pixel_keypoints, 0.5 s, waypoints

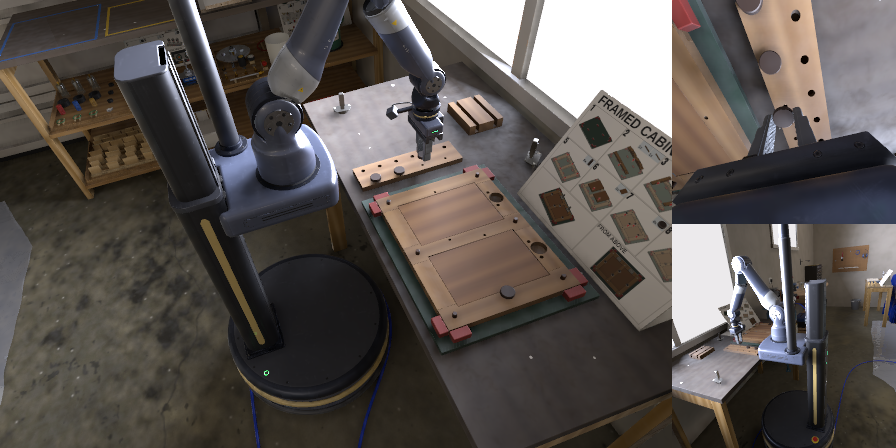R 238 -195 1205, 11 67 74, -30 -68 66, 28. Base. Camera 846, -10 -67 -74

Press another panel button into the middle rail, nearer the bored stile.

R605349436603411449599404434
